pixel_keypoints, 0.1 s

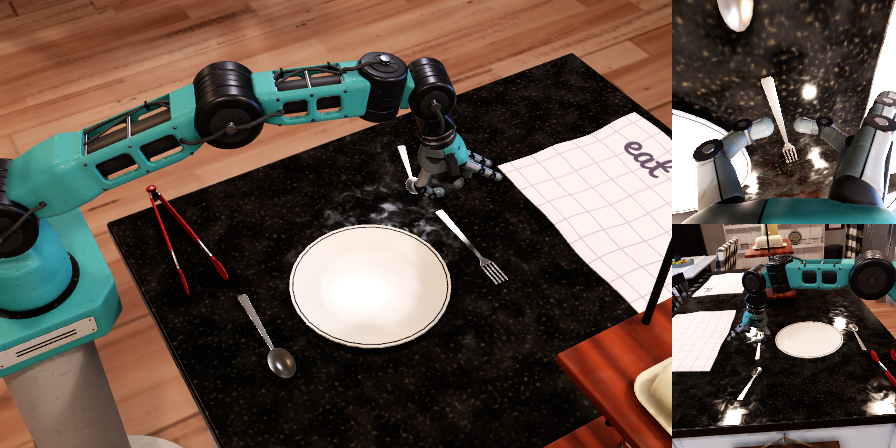R 193 -56 1513, 23 66 71, 91 -40 7, 17, tips 0 -17 108, 19 82 112, 0 15 109, -19 82 112. Camera 1106, -2 -70 -71

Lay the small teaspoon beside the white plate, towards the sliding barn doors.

R590345522585428521608417521t500500500i500502498m500500500r500502498
